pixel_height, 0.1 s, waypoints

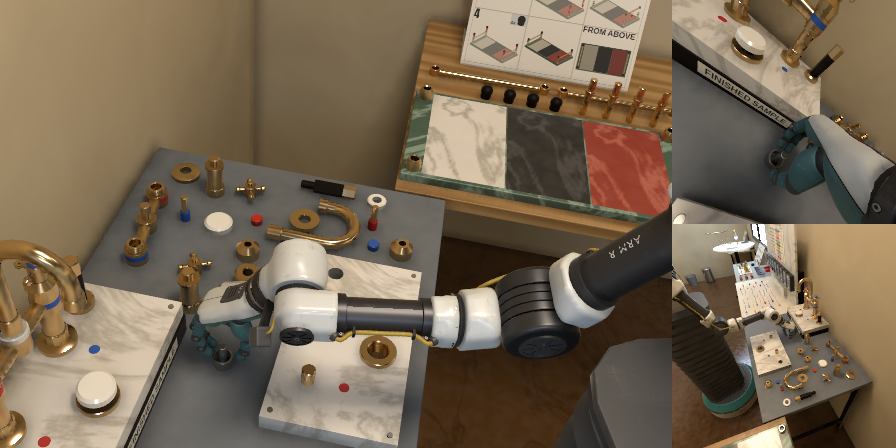R -94 899 663, 1 100 0, -97 1 26, 33, tips 15 22 125, 23 71 125, 6 70 126, -10 40 66, -21 39 59. Base. Camera 938, 6 69 73, 100 -8 0

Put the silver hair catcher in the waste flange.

R224348039500500500499t500501500i500500500m500500500r500500500l499501500 B500501500
